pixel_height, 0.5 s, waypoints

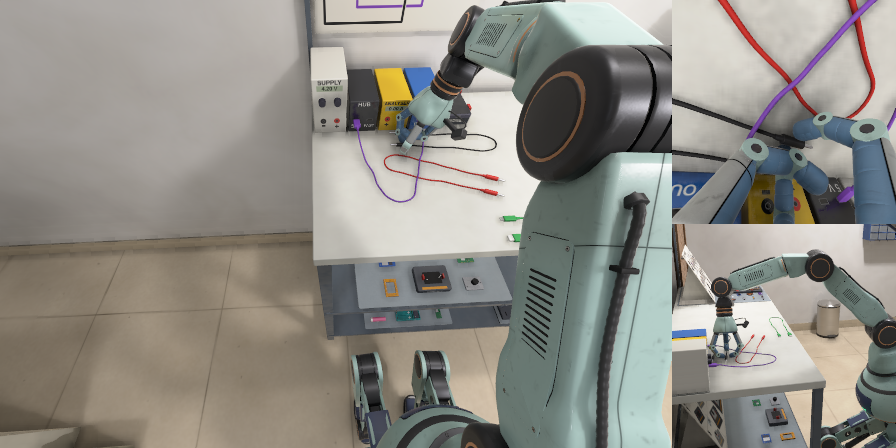R 175 450 525, -29 96 0, -96 -29 -1, 27, tips 0 28 100, 16 9 133, -15 9 133. Base. Camera 451, 0 84 55, 100 0 0

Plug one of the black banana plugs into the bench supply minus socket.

R405146000500500500490t500500501i493496501m508495501 B500500500
